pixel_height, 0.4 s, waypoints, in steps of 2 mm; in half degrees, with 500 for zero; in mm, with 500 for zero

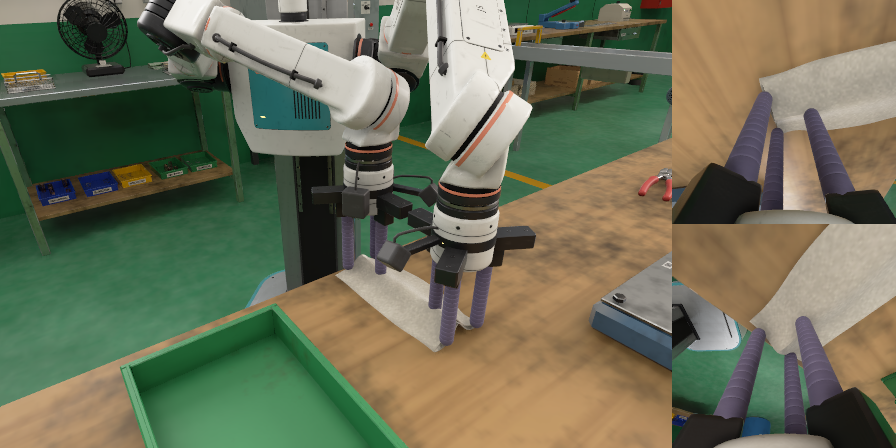R 38 362 573, 0 100 0, 56 0 -83, 43. L 134 363 432, 0 100 1, -56 -1 83, 44. Camera 1198, -1 46 89, 100 3 0

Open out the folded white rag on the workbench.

R365264418500500500491 L445321416499500500491
